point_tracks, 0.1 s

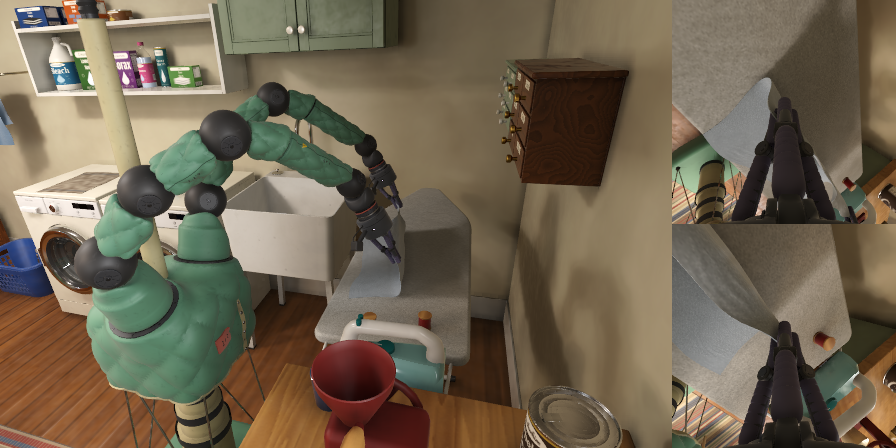R 162 93 1093, 51 81 29, 84 -41 -35, 6. L 225 -70 1439, 51 81 29, 85 -41 -34, 6. Camera 1544, -5 -91 -42
0: (373.3, 221.4, 1.058)
1: (390.4, 258.9, 1.097)
2: (398.9, 255.3, 1.088)
10: (381.9, 175.1, 1.405)
11: (401.0, 201.8, 1.435)
12: (394.5, 204.9, 1.444)

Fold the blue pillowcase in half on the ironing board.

0: (361.8, 229.8, 1.066)
1: (382.0, 266.0, 1.101)
2: (388.4, 262.9, 1.093)
10: (373.0, 181.4, 1.414)
11: (392.9, 207.4, 1.443)
12: (388.1, 209.9, 1.450)
